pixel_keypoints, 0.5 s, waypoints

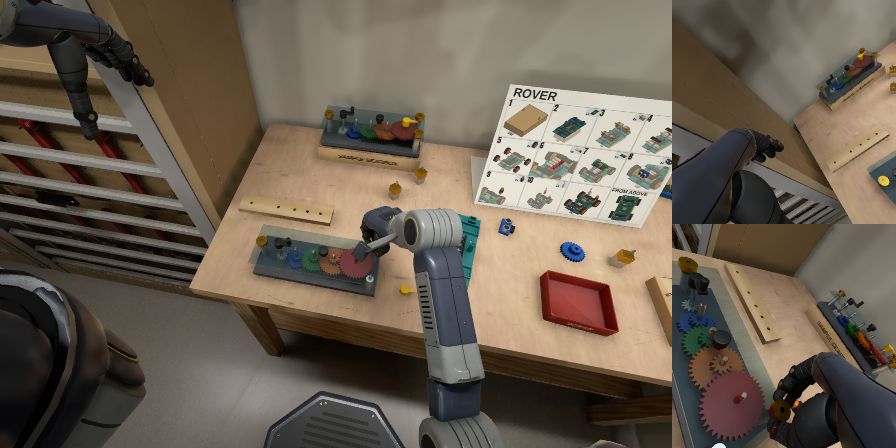R 86 48 701, 0 58 82, -38 -75 53, 17, tips 16 31 124, 23 62 125, 6 63 125, -10 42 56, -22 41 51. L -286 -161 418, 0 57 82, -21 80 -56, 96, tips 15 12 123, 21 -106 124, 4 -106 125, -13 -107 122, -28 -104 102. Base. Head 12 55. Camera 685, 0 -57 -82

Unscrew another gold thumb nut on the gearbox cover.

R544481499542532511533527489t499520493i500493498m500492497r500500500l500500500 L217159501255358501307281501 B500500500 E500500
